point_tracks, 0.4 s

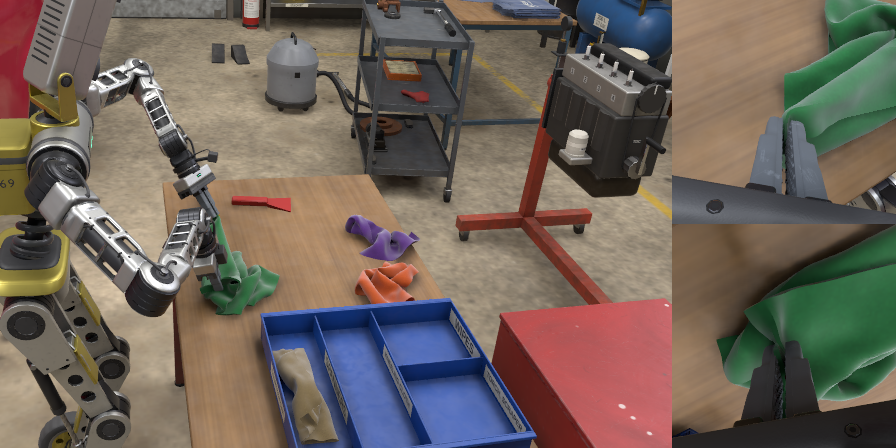R -286 146 1896, 17 72 67, -5 -67 74, 5. L -329 -29 2085, 47 86 21, -42 42 -81, 5. Base. Camera 1130, 7 -87 -49
0: (203.0, 248.3, 1.816)
1: (216.8, 286.8, 1.887)
2: (217.4, 279.3, 1.905)
10: (189.1, 172.7, 2.060)
11: (209.2, 213.9, 2.075)
12: (214.3, 210.1, 2.095)
base: (0.000, 0.000, 0.000)

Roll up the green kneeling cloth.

0: (199.9, 256.7, 1.827)
1: (213.4, 295.0, 1.897)
2: (213.4, 289.3, 1.912)
10: (186.3, 180.5, 2.066)
11: (205.9, 221.8, 2.081)
12: (211.5, 217.6, 2.103)
